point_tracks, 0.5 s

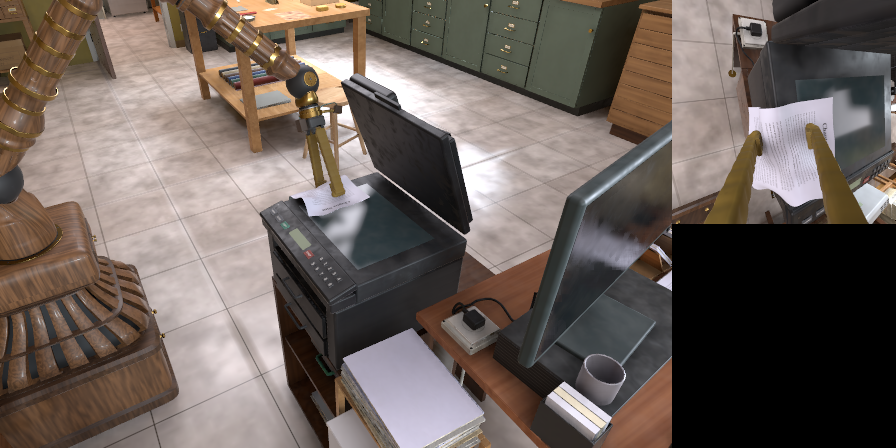R -19 -103 1418, 24 94 23, 44 10 -89, 88. Camera 1585, -3 -81 -59
0: (318.7, 149.4, 1.390)
1: (321.1, 188.0, 1.466)
2: (336.7, 189.3, 1.369)

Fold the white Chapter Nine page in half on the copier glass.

0: (317.6, 153.6, 1.403)
1: (322.8, 193.0, 1.464)
2: (335.7, 191.6, 1.377)
